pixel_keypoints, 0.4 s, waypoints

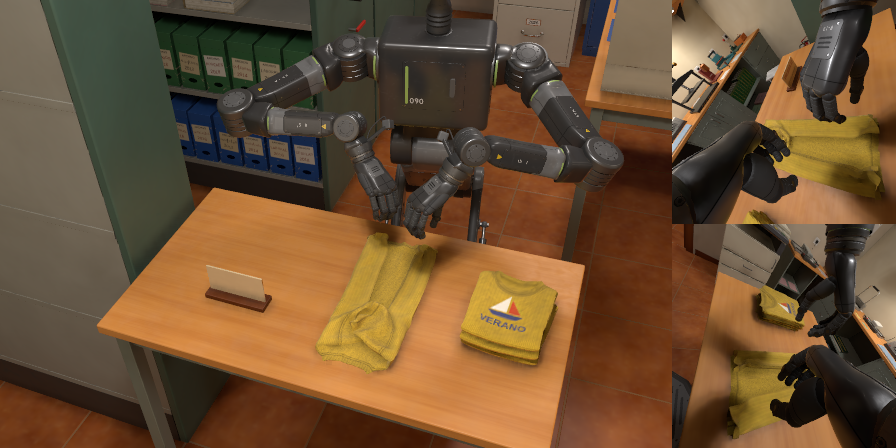R 118 -37 1789, 6 77 63, 57 49 -66, 28, tips 15 25 125, 21 68 125, 4 68 126, -13 69 122, -28 71 109. L 205 3 1676, 8 77 64, 94 -27 22, 28, tips 15 -26 125, 21 -69 125, 4 -69 126, -13 -69 122, -28 -71 109. Base. Camera 1260, -5 -77 -64

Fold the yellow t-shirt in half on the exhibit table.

R538445544535487548541507544t500500500i500499500m500499500r500501500l500500500 L596455589602504588585518582t500500500i500500500m500500500r500500500l500499500
